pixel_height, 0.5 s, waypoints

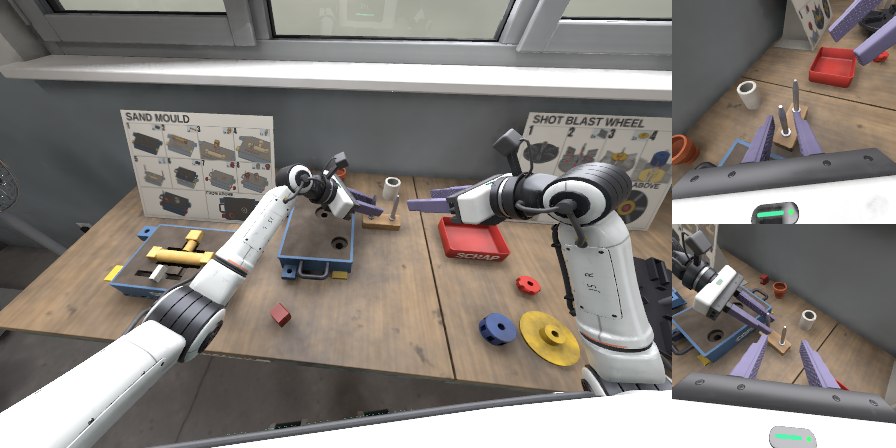R 202 345 379, -37 64 67, 87 0 49, 60. L 106 439 455, 74 59 32, 40 -1 -92, 36. Base. Head -6 48. Camera 512, 0 75 66, 100 0 0

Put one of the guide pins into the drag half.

R424199167500500500500 L373206070500500500500 B500500500
